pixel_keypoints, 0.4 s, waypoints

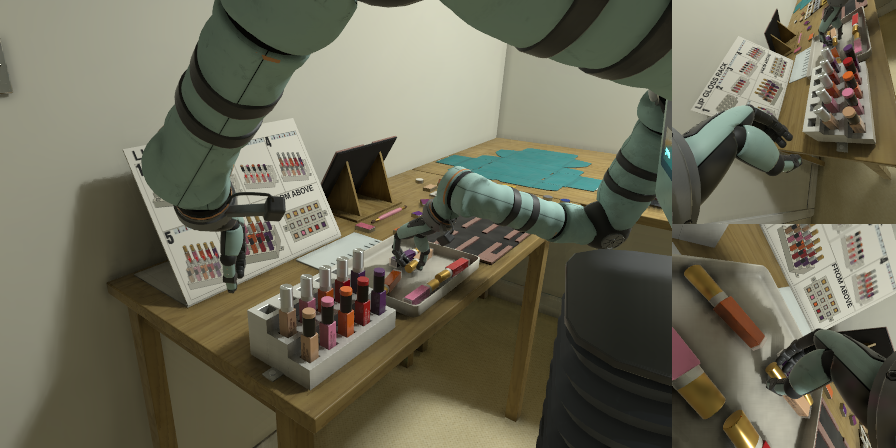R 152 79 1000, 11 85 52, -84 -21 50, 20, tips 13 23 105, 18 57 105, 3 55 104. L -129 66 625, 1 93 37, 6 37 -93, 21, tips 13 -22 104, 18 -56 105, 4 -56 105. Base. Camera 466, 0 -93 -37

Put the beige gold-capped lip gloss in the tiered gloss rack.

R574479499586561497565552499t500500500i500500500m501502502 L388441502394590498398565505t500500500i500500500m500500500 B500500500
